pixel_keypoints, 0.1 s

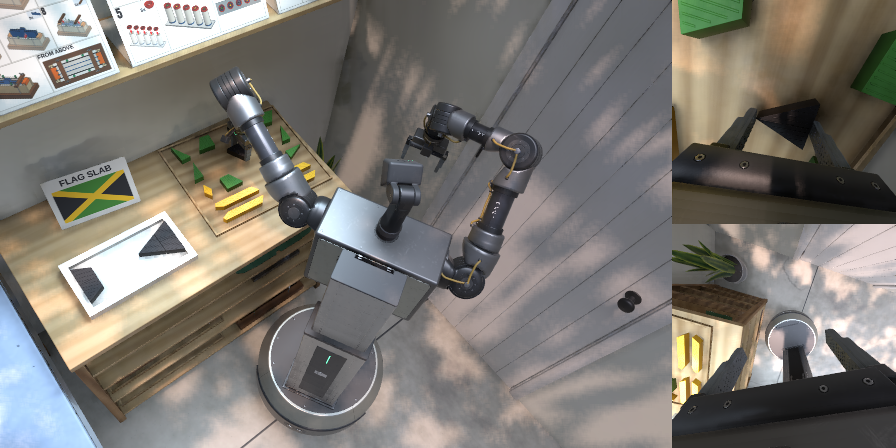R 285 -211 1741, -17 52 84, 92 39 -5, 110. L -356 -275 1931, -18 52 84, -64 -70 30, 73. Base. Camera 1574, 17 -52 -84

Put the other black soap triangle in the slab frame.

R594371500 L405355497398377497411399498 B500500500
